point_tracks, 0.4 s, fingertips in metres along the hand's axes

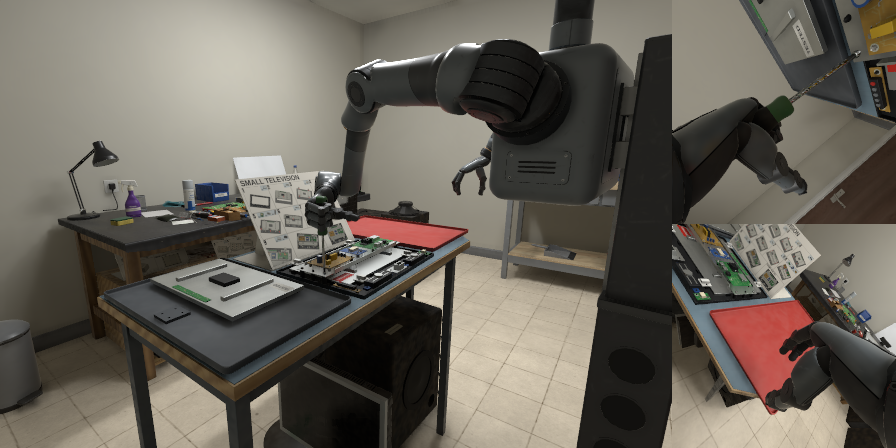R 508 -124 1380, 1 98 21, -98 -4 22, 63, tips 16 7 123, 27 86 125, 6 86 125, -16 86 121. L 1 2 875, 57 35 -74, 82 -33 47, 29, tips 17 6 124, 24 -40 68, 6 -39 65, -13 -39 60. Base. Camera 370, -1 -98 -22
0: (470.7, 158.4, 1.354)
1: (480.0, 190.6, 1.371)
2: (457.1, 190.2, 1.389)
3 thumb: (0.016, 0.007, 0.123)
4 index: (0.027, 0.086, 0.125)
5 middle: (0.006, 0.086, 0.125)
6 ring: (-0.016, 0.086, 0.121)
10: (309.6, 207.7, 0.964)
11: (343.5, 220.3, 0.886)
12: (326.7, 227.1, 0.863)
13 thumb: (0.017, 0.006, 0.124)
14 index: (0.024, -0.040, 0.068)
15 middle: (0.006, -0.039, 0.065)
16 ring: (-0.013, -0.039, 0.060)
base: (0.000, 0.000, 0.000)

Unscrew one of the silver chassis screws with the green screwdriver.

0: (470.6, 158.4, 1.354)
1: (479.9, 190.6, 1.371)
2: (457.2, 190.3, 1.388)
3 thumb: (0.017, 0.008, 0.123)
4 index: (0.027, 0.085, 0.125)
5 middle: (0.006, 0.087, 0.125)
10: (309.0, 208.3, 0.963)
11: (344.2, 220.5, 0.889)
12: (327.6, 227.5, 0.864)
14 index: (0.024, -0.041, 0.066)
15 middle: (0.006, -0.041, 0.060)
16 ring: (-0.013, -0.040, 0.059)
base: (0.000, 0.000, 0.001)
